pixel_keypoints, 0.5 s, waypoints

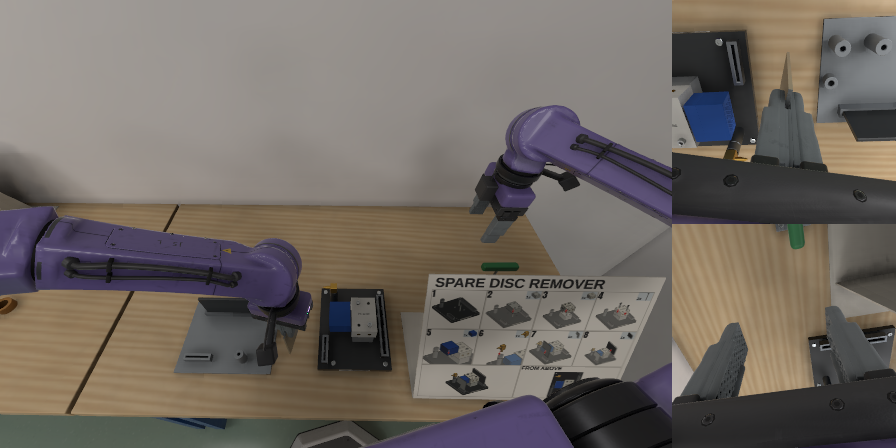R 310 -3 587, -1 65 76, -1 76 -65, 68. L -92 202 546, 0 65 76, -97 -18 15, 2. Base. Camera 705, 0 -65 -76

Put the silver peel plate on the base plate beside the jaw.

R673431499 L483615523481654517490655523 B500500500
